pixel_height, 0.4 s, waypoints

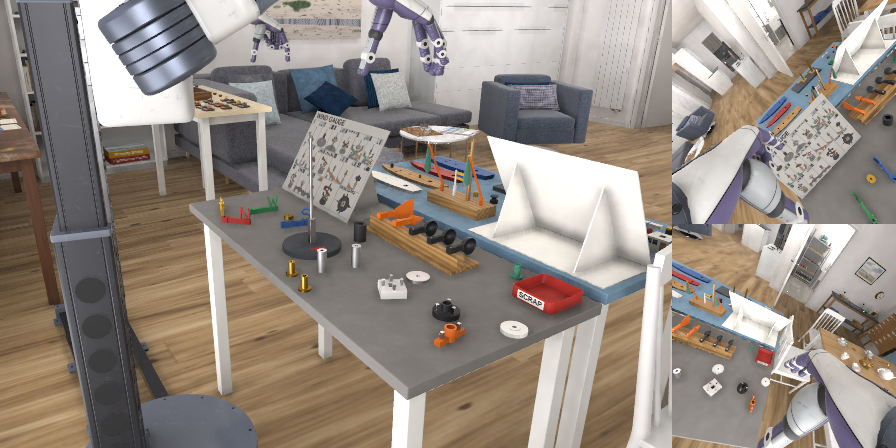R 99 83 918, -4 99 13, 94 -1 34, 96, tips 15 -12 123, 21 106 124, 4 106 125, -13 107 122, -28 104 102. L -190 130 1712, 0 100 -1, -94 0 -34, 62, tips 15 7 124, 15 -96 125, 6 -43 74, -10 -40 66, -21 -39 60. Base. Camera 598, 0 36 93, 100 0 0

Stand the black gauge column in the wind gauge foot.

R397066515 L286084396492501497475t500481500i500514500m500500500r500500500l500500500
